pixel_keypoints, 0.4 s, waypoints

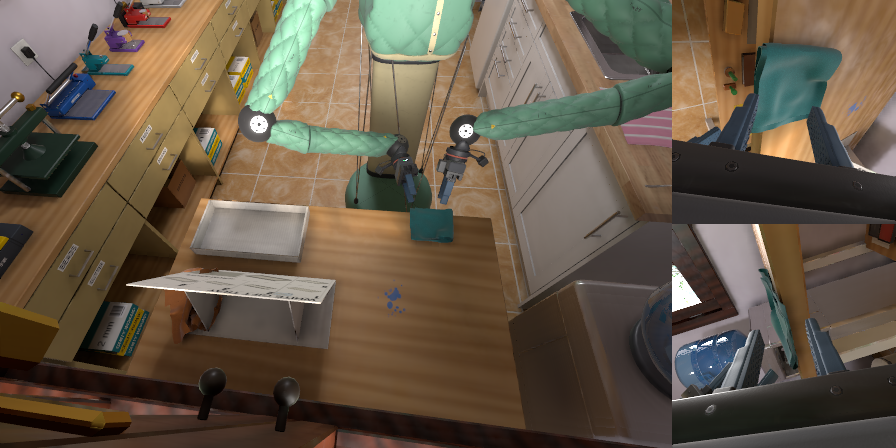R 258 -98 1057, 17 90 -39, 7 39 92, 43. L 338 -84 977, -18 90 39, -19 35 -92, 51. Base. Camera 868, -5 -53 -85

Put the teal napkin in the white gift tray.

R561414504573450503570463503 L621408593611455541607461534 B500500500
